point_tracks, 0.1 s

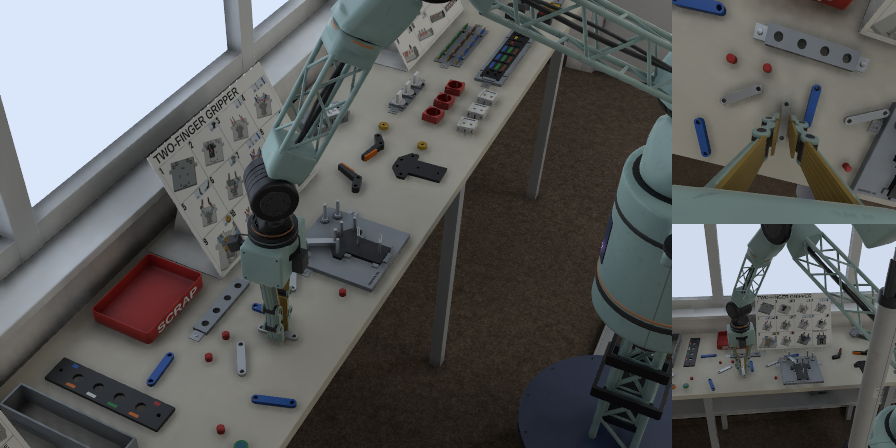R -113 198 1744, 0 76 65, 34 -61 72, 15. Base. Camera 2105, 0 -76 -65
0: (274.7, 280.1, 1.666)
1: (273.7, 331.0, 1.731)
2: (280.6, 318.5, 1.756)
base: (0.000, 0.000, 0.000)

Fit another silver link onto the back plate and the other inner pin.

0: (275.0, 279.2, 1.664)
1: (275.4, 327.4, 1.735)
2: (279.3, 320.3, 1.749)
